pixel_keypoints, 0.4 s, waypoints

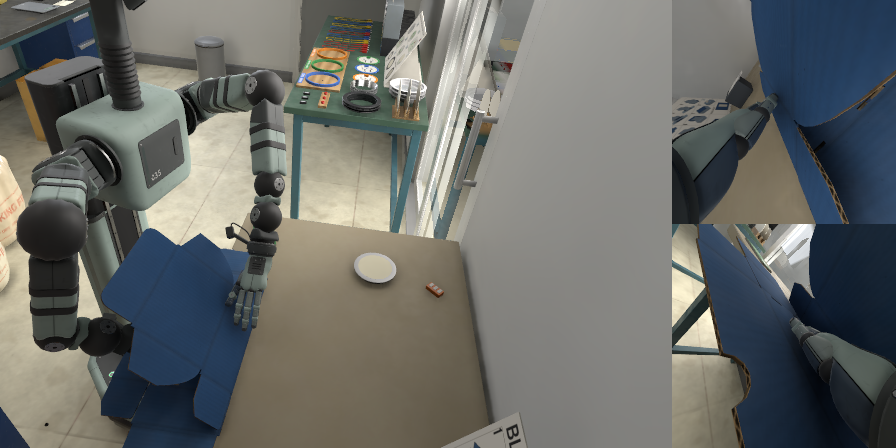R -327 264 980, 20 65 74, 82 -52 23, 25, tips 47 87 63, 23 121 81, 4 130 85, -15 122 82. L -194 181 1010, -10 83 54, 8 -54 84, 25, tips 48 -87 62, 23 -120 82, 4 -129 86, -14 -122 82. Base. Camera 1628, 9 -78 -62

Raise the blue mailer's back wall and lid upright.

R327639505344686505357675502t500500500i500493507m500491509r500495504 L413555500416604505411628500t506503501i500500500m500500500r500500500 B500500500
